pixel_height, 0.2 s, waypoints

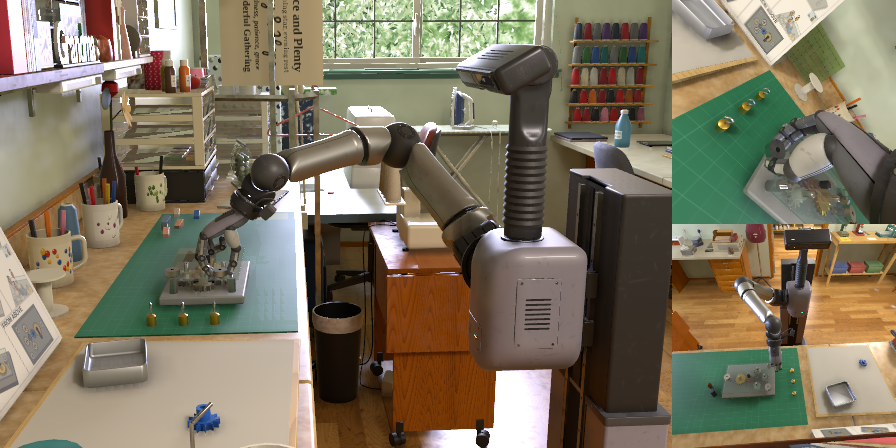R -216 414 1364, 0 100 0, -100 0 -6, 20, tips 12 22 104, 20 55 105, 5 54 105, -8 35 48. Base. Camera 496, 0 23 97, 100 0 0

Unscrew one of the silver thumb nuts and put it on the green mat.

R215297034499500500485t502513496i499494498m500496498r500501499 B500500500
